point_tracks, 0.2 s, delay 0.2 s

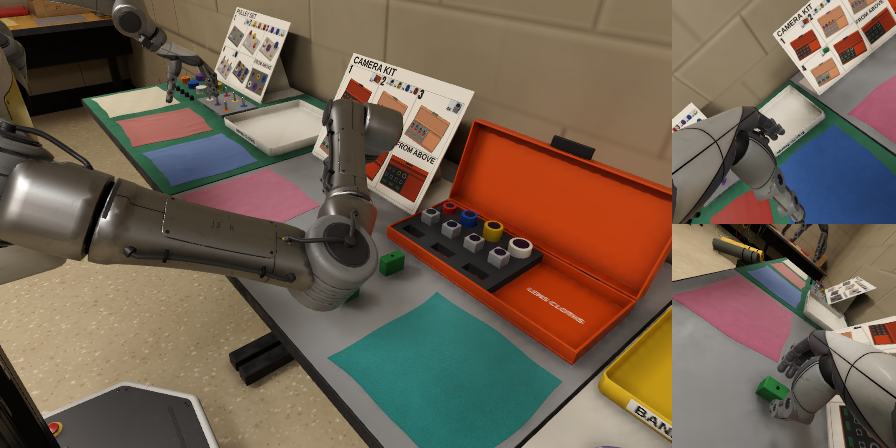R 7 -55 1037, 0 83 56, -54 -47 70, 42, tips 14 21 134, 25 80 135, 6 80 135, -10 43 71. L -388 -348 1247, 0 83 56, -85 29 -44, 104, tips 9 10 133, 25 -112 135, 6 -113 135, -11 -113 131. Base. Camera 585, 0 -83 -56
0: (338.7, 149.3, 0.970)
1: (346.0, 204.5, 1.015)
2: (330.9, 192.4, 1.058)
3: (0.014, 0.021, 0.134)
4: (0.025, 0.080, 0.135)
5: (0.006, 0.080, 0.135)
6: (-0.010, 0.043, 0.071)
10: (183.3, 47.7, 1.180)
11: (168.4, 98.0, 1.220)
12: (213.5, 90.2, 1.274)
13: (0.009, 0.010, 0.133)
14: (0.025, -0.112, 0.135)
15: (0.006, -0.113, 0.135)
16: (-0.011, -0.113, 0.131)
base: (0.000, 0.000, 0.000)

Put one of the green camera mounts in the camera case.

0: (337.6, 157.4, 0.980)
1: (345.3, 211.6, 1.025)
2: (330.4, 199.6, 1.068)
3: (0.013, 0.022, 0.134)
5: (0.006, 0.079, 0.135)
6: (-0.011, 0.043, 0.071)
10: (183.4, 47.8, 1.180)
11: (168.5, 98.1, 1.220)
12: (213.6, 90.2, 1.274)
